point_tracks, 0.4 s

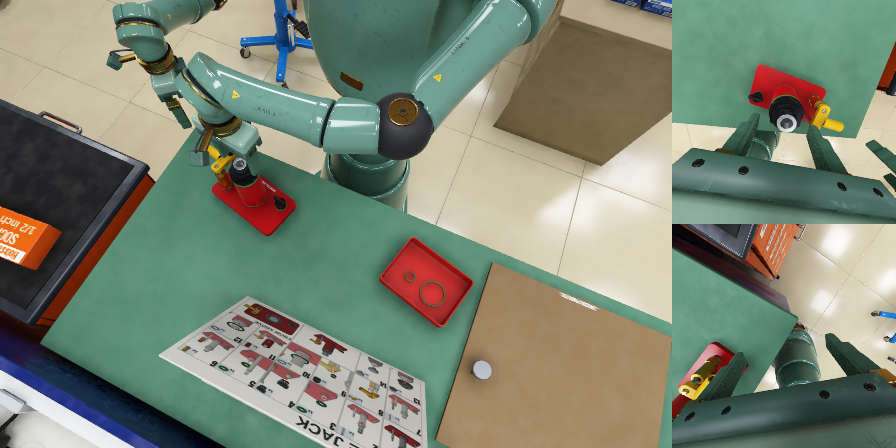R -360 -283 885, -1 37 93, -30 -89 35, 110. L -193 -128 757, -1 37 93, -85 -50 19, 66. Base. Camera 853, 1 -37 -93
0: (158.8, 63.0, 0.773)
1: (185.1, 124.2, 0.862)
2: (176.5, 80.9, 0.907)
10: (222.7, 121.5, 0.646)
11: (221.4, 148.8, 0.765)
12: (256.0, 168.9, 0.749)
base: (0.000, 0.000, 0.000)

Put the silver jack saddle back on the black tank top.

0: (159.0, 63.2, 0.773)
1: (185.2, 124.4, 0.862)
2: (176.6, 81.0, 0.907)
10: (255.4, 144.0, 0.630)
11: (246.9, 171.8, 0.747)
12: (287.2, 185.7, 0.736)
